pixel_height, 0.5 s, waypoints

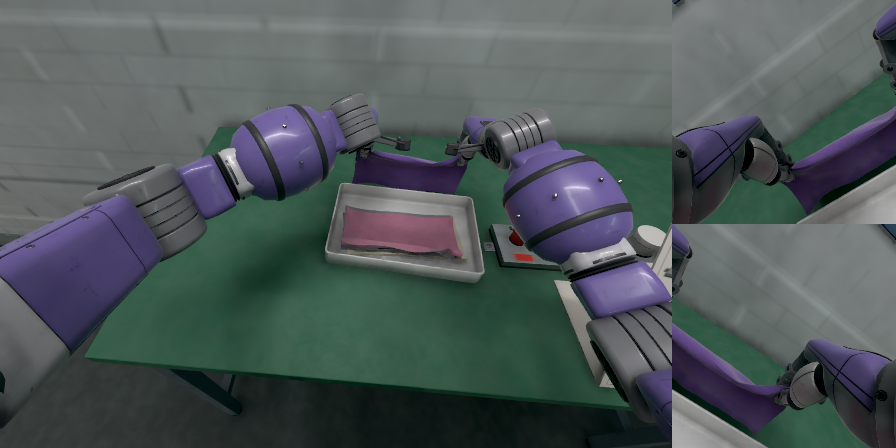R 268 408 524, 5 96 29, 15 -30 94, 0, tips 15 40 125, 24 50 126, 8 51 126, -10 43 56. L 63 407 554, 5 96 29, -15 30 -94, 0, tips 15 -39 126, 24 -48 125, 6 -50 127, -10 -43 55. Base. Head 12 50. Camera 540, 0 77 64, 100 0 0

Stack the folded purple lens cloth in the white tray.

R458212078476500504500t502526489i496486494m497488493r500499500 L357200079476500504500t503470488i496508496m499515491r500500500
